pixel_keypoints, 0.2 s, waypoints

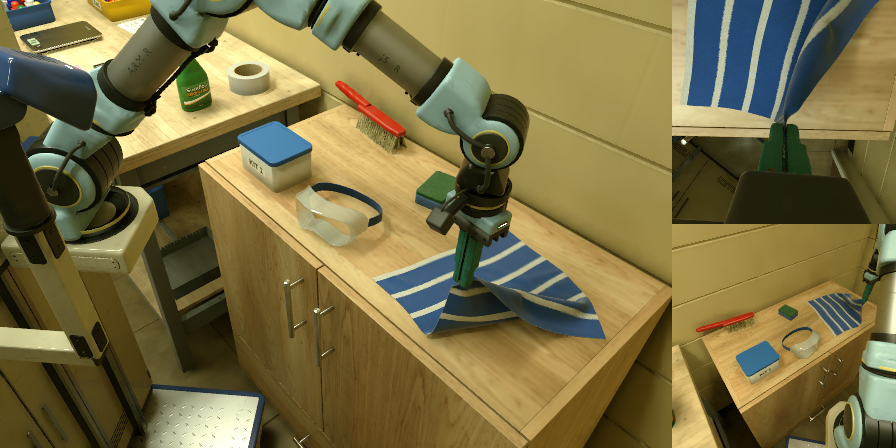R 186 76 789, 0 75 66, 58 53 -61, 2. Camera 688, -1 -76 -65

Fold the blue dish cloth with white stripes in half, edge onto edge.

R602471531588558525597568529
